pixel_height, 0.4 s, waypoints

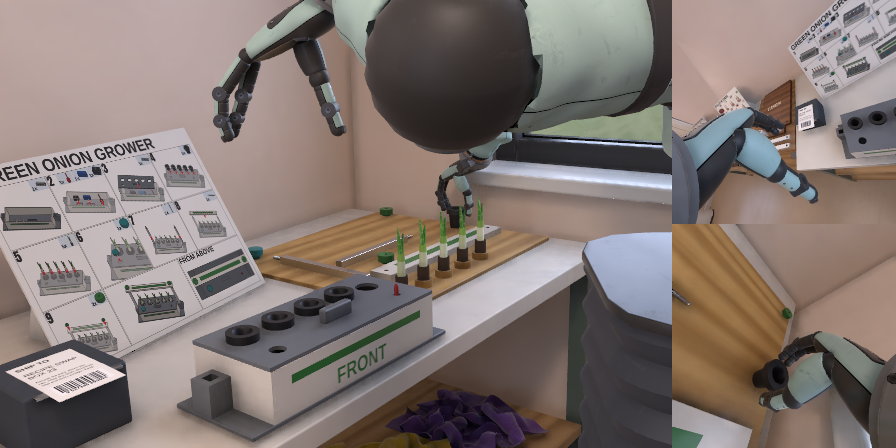R 232 372 1559, 10 99 12, -59 -4 81, 50, tips 13 8 105, 20 71 105, 6 71 105. L -52 86 710, 0 100 0, 99 0 -16, 81, tips 13 10 103, 18 -89 104, 3 -90 105. Base. Camera 421, -1 25 97, 100 5 0

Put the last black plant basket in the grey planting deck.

R455207049499501500489t500505500i500493500m500493500 L282126335500500500500 B500500500
